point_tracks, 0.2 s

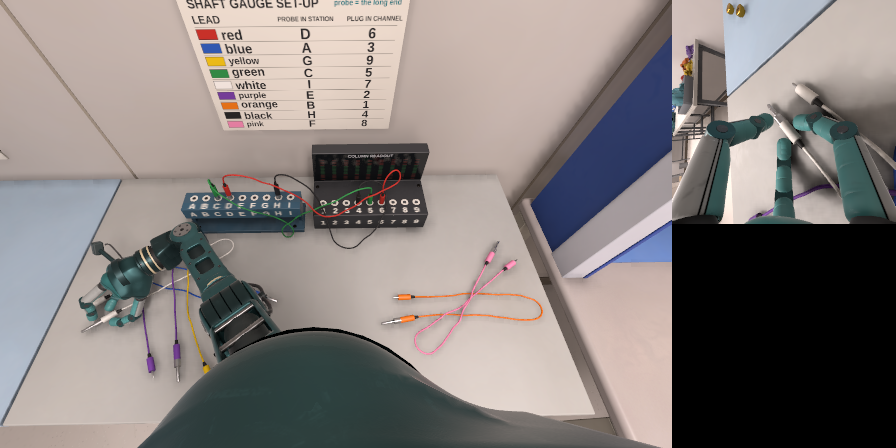R -500 195 685, -63 73 27, 52 13 85, 28, tips 0 -23 153, 19 11 152, -19 11 152. Base. Camera 1556, 0 -56 -83
0: (130.7, 274.7, 0.652)
1: (93.2, 313.6, 0.665)
2: (118.0, 311.1, 0.705)
3: (0.000, -0.023, 0.153)
4: (0.019, 0.011, 0.152)
5: (-0.019, 0.011, 0.152)
base: (0.000, 0.000, 0.000)

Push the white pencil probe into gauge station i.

0: (131.6, 275.8, 0.655)
1: (95.9, 314.4, 0.671)
2: (118.2, 312.1, 0.707)
3: (0.000, -0.016, 0.152)
4: (0.016, 0.009, 0.153)
5: (-0.017, 0.009, 0.153)
